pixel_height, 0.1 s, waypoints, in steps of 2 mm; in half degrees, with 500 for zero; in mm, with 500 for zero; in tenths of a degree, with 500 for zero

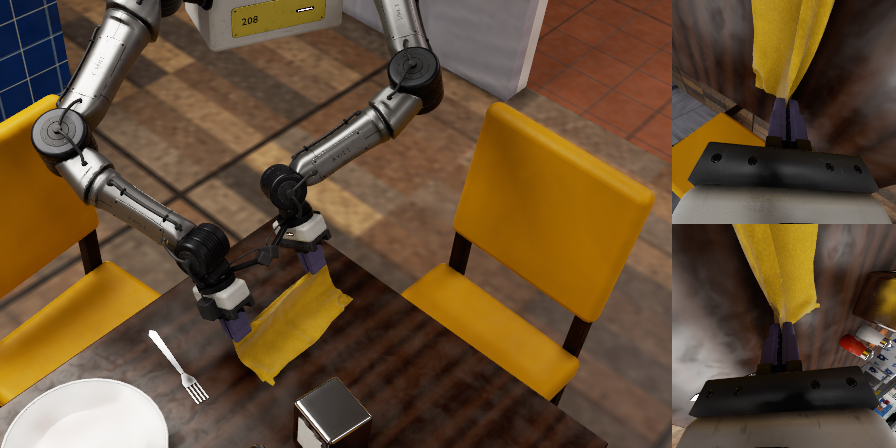R -100 1294 993, 37 88 -30, 69 -48 -55, 2. L 33 1294 1161, 37 88 -30, -69 48 55, 2. Base. Camera 2103, 4 71 70, 100 -6 0

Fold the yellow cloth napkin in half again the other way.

R223328392489499485500 L299262392488500486501 B500500500
